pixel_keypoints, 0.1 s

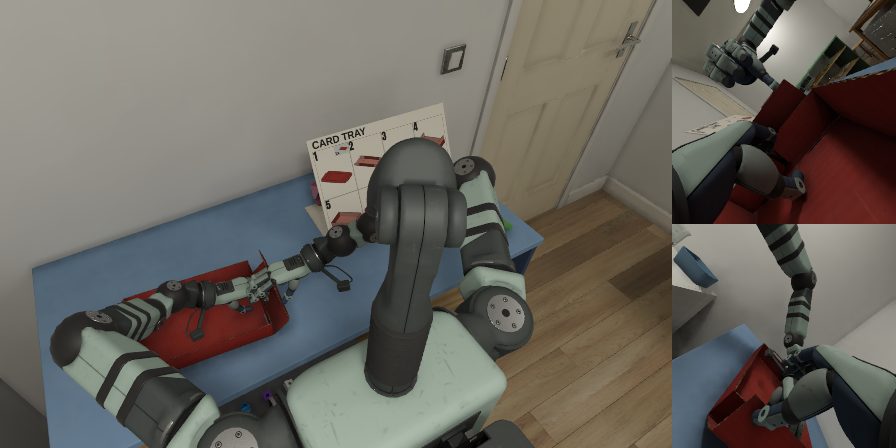R -143 163 975, -48 75 46, -79 -13 -61, 68, tips 14 3 105, 18 83 106, 3 83 105, -10 84 103. L -191 191 1069, 44 47 76, -81 58 11, 31, tips 13 -20 100, 17 -64 105, 3 -65 106, -11 -64 102. Base. Camera 911, 0 -71 -71

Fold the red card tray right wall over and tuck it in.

R468552516458610514423607508t499497500i500501500m500500500r500500500 L389594506409633505431609504t502518502i500500500m500501499r500500500 B500500500
